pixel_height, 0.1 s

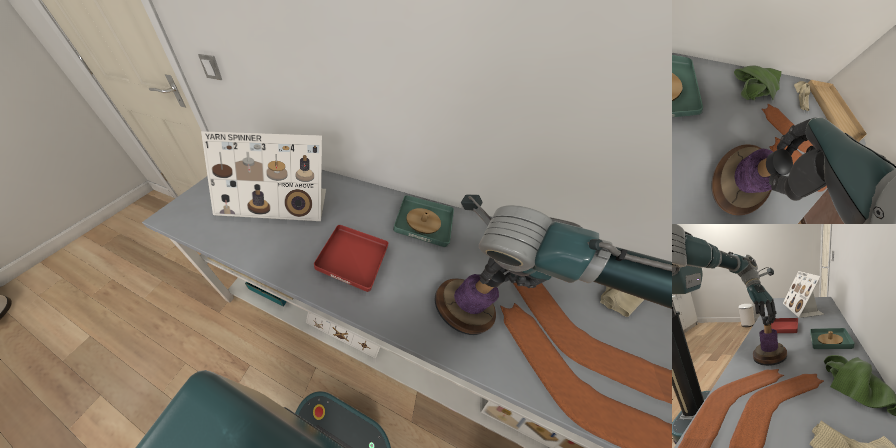R 354 451 246, 0 100 0, 96 0 27, 33, tips 15 22 124, 24 70 125, 6 69 126, -10 40 66, -21 39 59. Base. Camera 628, 0 75 67, 100 0 0

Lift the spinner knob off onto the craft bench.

R494275177500496500484t501511498i500497499m500497498r500500498l500501498 B500500500
